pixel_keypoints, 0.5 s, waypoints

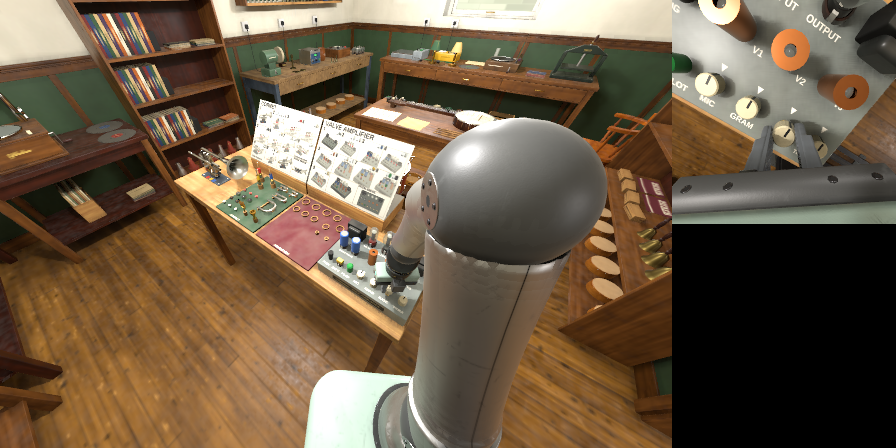R 162 196 681, 0 65 76, 100 -1 1, 25. Head 5 46. Camera 718, 0 -70 -72

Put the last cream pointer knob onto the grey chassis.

R560568506546596506557596507 E499500
